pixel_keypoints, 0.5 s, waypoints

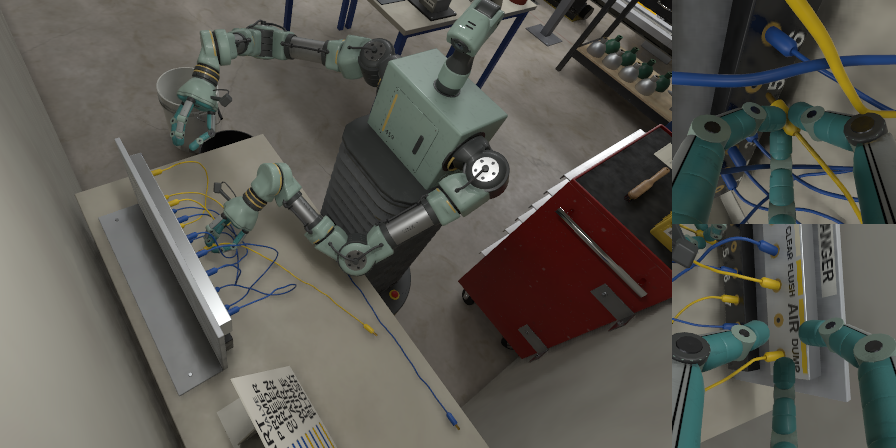R -362 -197 933, -31 95 -3, -80 -27 -54, 26, tips 0 -21 146, 18 11 147, -18 11 147. L -319 50 1011, -71 68 19, -24 -48 84, 7, tips 0 12 146, 6 -3 144, -12 -10 147. Base. Camera 1018, 20 -53 -83

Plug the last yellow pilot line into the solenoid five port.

R364305500360382502338369498t500500500i501500500m500500499 L404488499373532495373538501t500497499i501499501m504505498 B500500500
